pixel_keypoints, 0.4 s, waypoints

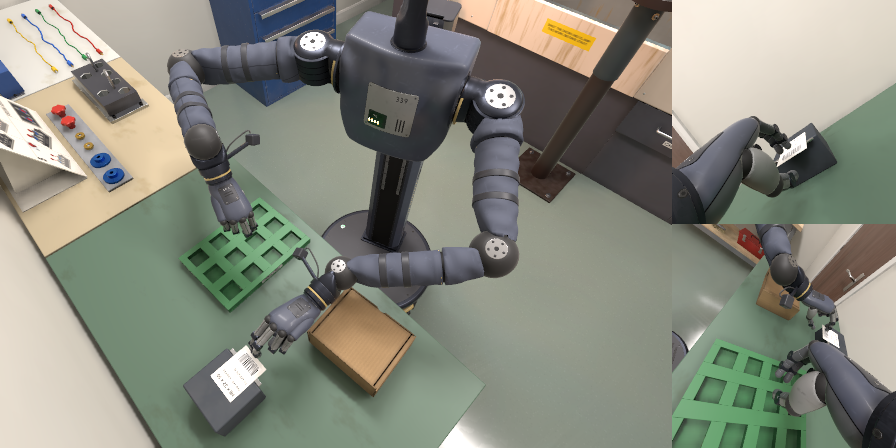R -219 0 918, -5 51 86, 53 75 -41, 16, tips 15 31 124, 24 62 126, 6 62 125, -10 41 67, -21 39 60. L -150 256 802, -50 80 34, 52 -4 85, 33, tips 15 -23 124, 24 -71 126, 6 -71 126, -10 -40 66, -21 -39 59. Base. Camera 896, 1 -57 -82

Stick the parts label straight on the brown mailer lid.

R401457500405489502413509498t500500501i500500500r500500500l500500500 L445632491427687486413698497t500495500i500507500m500506500r500500500l500500500 B500500500
